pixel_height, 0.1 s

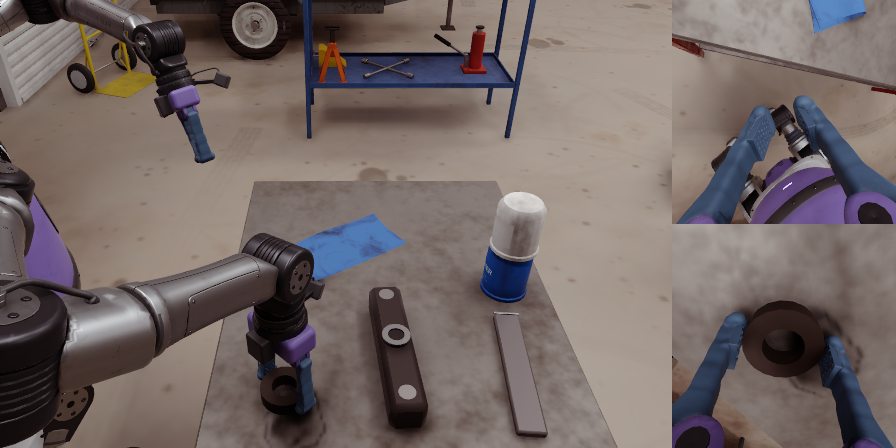R -70 637 516, 0 100 -1, 71 -1 -70, 66. L -248 501 936, 31 90 -31, 41 -42 -81, 20. Camera 658, 0 58 82, 100 0 0

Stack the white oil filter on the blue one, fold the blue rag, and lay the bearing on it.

R286371034501500500484 L202153157
